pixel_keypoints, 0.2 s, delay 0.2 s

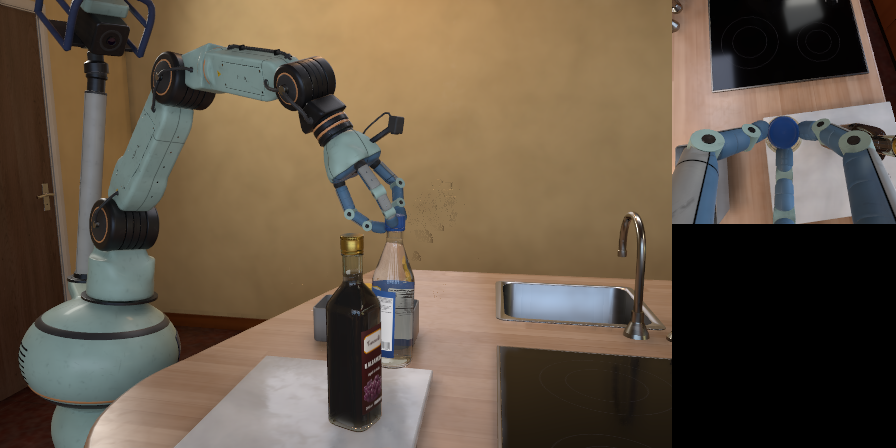R 80 -6 871, 51 85 -7, -72 38 -58, 25, tips 0 -24 146, 20 12 146, -12 7 145. Camera 1320, -2 -99 -16

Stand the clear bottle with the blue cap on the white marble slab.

R507411498553504492540515502t500518492i480481486m517490490
